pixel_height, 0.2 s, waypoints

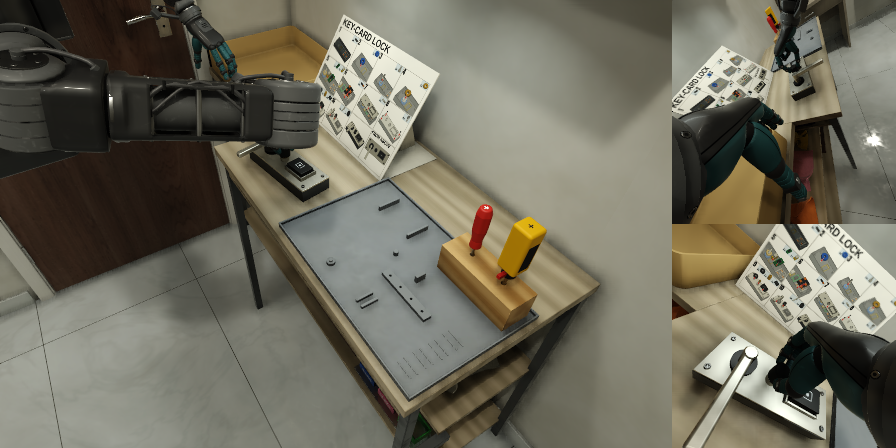R -138 705 982, 0 100 1, 76 -1 65, 21, tips 15 29 124, 24 65 125, 6 65 126, -10 43 56. L -362 634 1264, 0 100 0, -84 0 54, 96, tips 15 12 123, 21 -106 124, 4 -106 125, -13 -107 122. Base. Camera 783, 0 71 71, 100 1 0

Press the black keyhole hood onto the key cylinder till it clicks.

R283149068500500500486t502518494i498491497m500490496r500500500 L211069149t500500500 B500500500
